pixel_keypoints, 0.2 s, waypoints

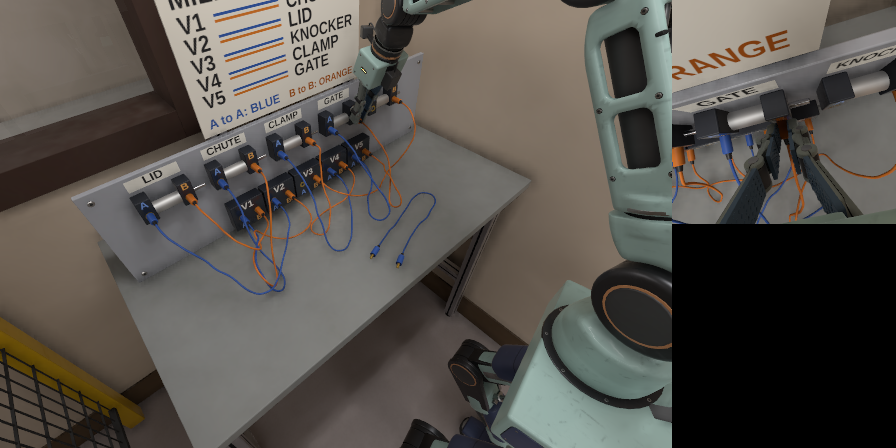R 59 -277 848, -23 41 88, 76 -48 43, 12. Camera 1420, -4 -69 -72

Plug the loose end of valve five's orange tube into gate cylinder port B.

R539277499516339494530330503
